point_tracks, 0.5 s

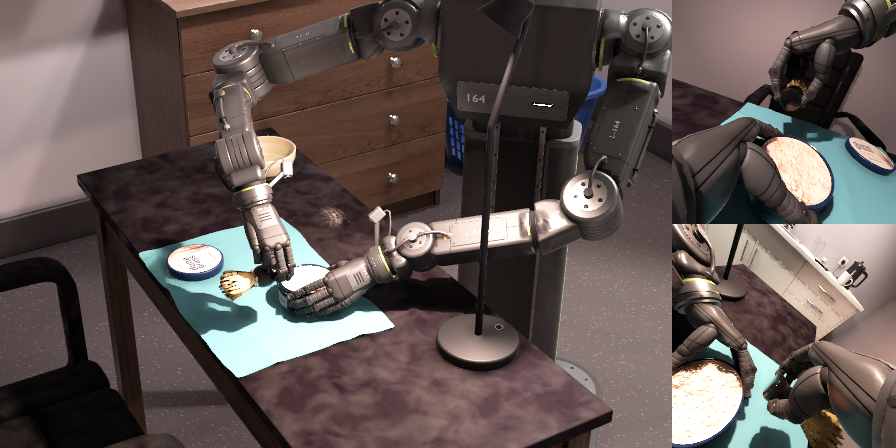R -96 77 1856, 5 84 54, 43 47 -77, 23, tips 12 21 104, 21 58 105, 5 55 104, -8 36 47, -18 35 43. L -44 106 1935, -70 21 68, 56 -42 71, 81, tips 13 14 101, 18 -92 103, 4 -91 105, -10 -89 102, -24 -84 87. Camera 1104, -1 -86 -51
0: (271.8, 207.8, 1.792)
1: (272.2, 262.7, 1.873)
2: (282.5, 275.9, 1.840)
3: (0.012, 0.021, 0.104)
4: (0.021, 0.058, 0.105)
5: (0.005, 0.055, 0.104)
6: (-0.008, 0.036, 0.047)
7: (-0.018, 0.035, 0.043)
10: (359.2, 271.8, 1.853)
11: (326.0, 271.0, 1.971)
12: (292.3, 298.0, 1.899)
13: (0.013, 0.014, 0.101)
14: (0.018, -0.092, 0.103)
15: (0.004, -0.091, 0.105)
16: (-0.010, -0.089, 0.102)
17: (-0.024, -0.084, 0.087)

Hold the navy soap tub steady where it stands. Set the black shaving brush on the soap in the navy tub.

0: (280.6, 193.8, 1.832)
1: (278.7, 251.1, 1.906)
2: (291.2, 257.0, 1.890)
3: (0.015, 0.041, 0.098)
4: (0.019, 0.047, 0.102)
5: (0.005, 0.047, 0.102)
10: (359.0, 272.0, 1.854)
11: (325.4, 271.6, 1.970)
12: (292.6, 297.8, 1.901)
13: (0.009, 0.008, 0.102)
14: (0.018, -0.083, 0.106)
15: (0.004, -0.086, 0.106)
16: (-0.010, -0.085, 0.103)
17: (-0.024, -0.084, 0.088)
